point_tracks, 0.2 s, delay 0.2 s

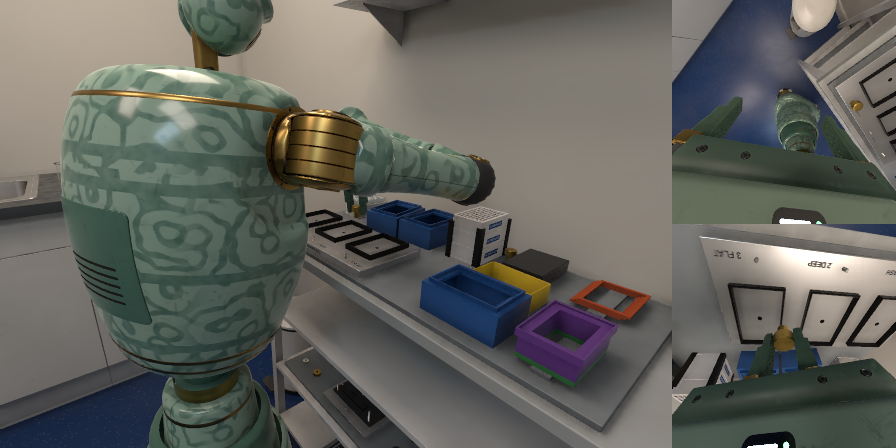R 53 -40 915, 12 85 52, -83 -20 52, 26. L -348 -192 1093, -1 94 33, 96 10 -25, 110. Base. Camera 400, 1 -94 -33
0: (351.3, 163.2, 0.852)
1: (364.0, 208.8, 0.903)
2: (348.3, 205.6, 0.927)
10: (216.3, 118.7, 1.053)
11: (239.6, 160.9, 1.077)
12: (201.7, 158.6, 1.110)
base: (0.000, 0.000, 0.000)

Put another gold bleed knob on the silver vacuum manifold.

0: (342.1, 162.6, 0.864)
1: (345.6, 205.2, 0.933)
2: (332.9, 205.6, 0.928)
10: (216.3, 118.8, 1.053)
11: (239.6, 161.0, 1.077)
12: (201.7, 158.7, 1.109)
